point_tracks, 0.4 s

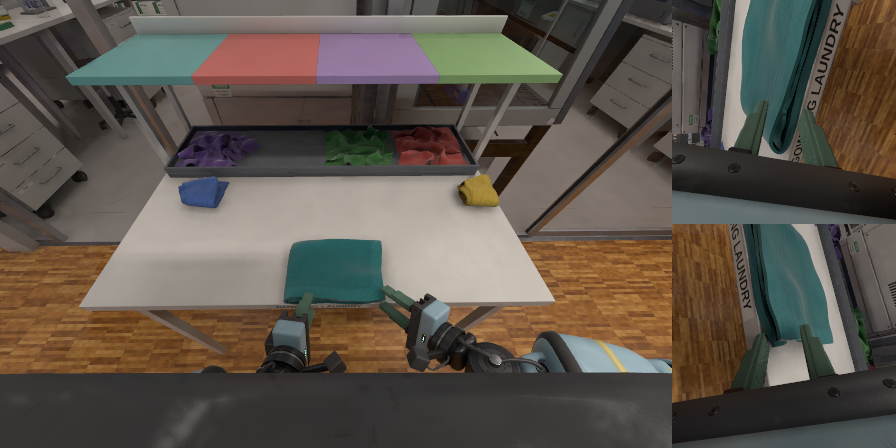R 111 163 518, -61 -32 73, 0 -91 -40, 35. L -58 174 504, 17 -39 90, 0 92 40, 35. Base. Head 0 52. Camera 1337, 0 -62 -78
0: (437.2, 335.5, 0.431)
1: (385.1, 308.3, 0.529)
2: (387.4, 288.3, 0.507)
10: (287.4, 357.1, 0.396)
11: (308.0, 315.8, 0.515)
12: (306.8, 295.5, 0.494)
base: (0.000, 0.000, 0.000)
head: (-0.001, 0.899)

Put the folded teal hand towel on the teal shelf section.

0: (444.2, 345.3, 0.416)
1: (389.3, 315.6, 0.514)
2: (391.8, 295.3, 0.492)
10: (286.3, 361.7, 0.387)
11: (307.5, 318.6, 0.506)
12: (306.2, 298.0, 0.484)
head: (-0.001, 0.898)
